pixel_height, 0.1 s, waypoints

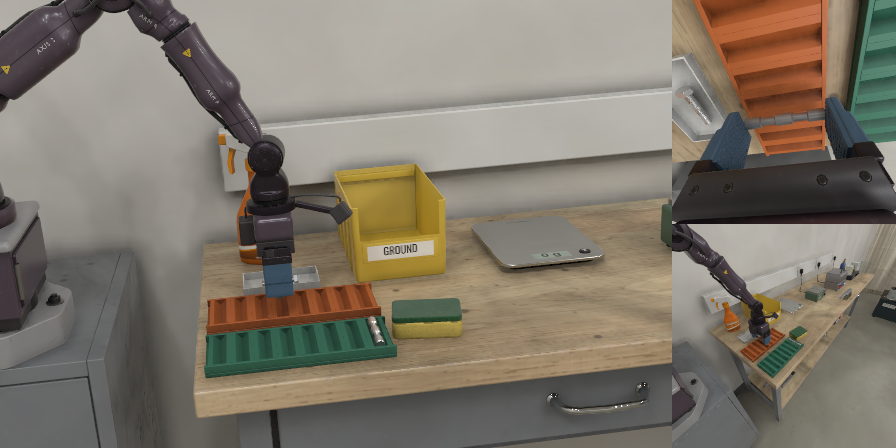R -117 487 1273, 0 100 0, 11 0 -99, 79. Camera 547, -2 31 95, 100 7 0

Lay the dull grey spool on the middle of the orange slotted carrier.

R278282051500500500490
